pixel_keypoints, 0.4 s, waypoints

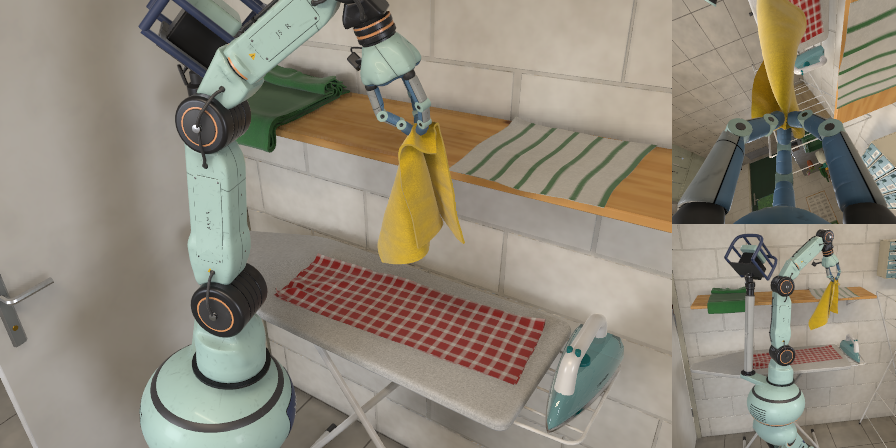R 125 -156 988, 41 80 43, 91 -40 -13, 4, tips 0 -7 147, 8 7 147, -10 6 147. Camera 1866, -7 -86 -50

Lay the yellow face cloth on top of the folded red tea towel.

R556251488567368489604341484t500533475i465477463m539477462
